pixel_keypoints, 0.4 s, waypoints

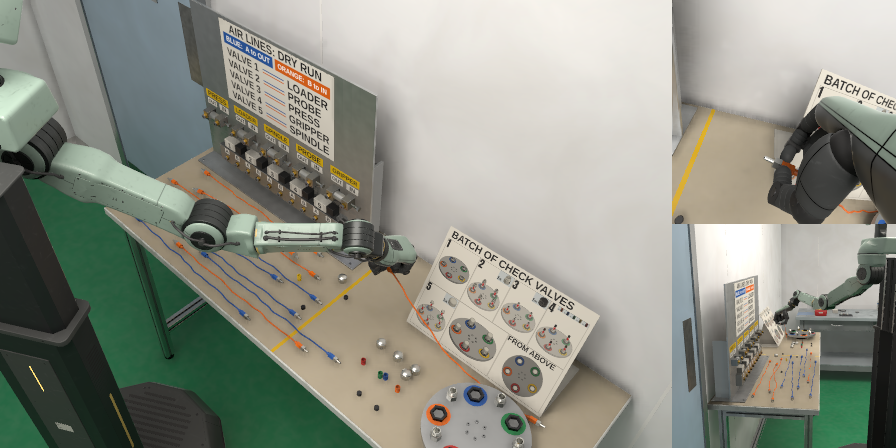R 136 116 1700, -7 59 80, 90 -30 30, 0, tips 23 41 128, 25 66 131, 8 54 76, -13 52 67. Base. Camera 1464, 0 -71 -70

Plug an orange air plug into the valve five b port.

R559510483548553484557549485t501513494i503487492m500500500r500500500
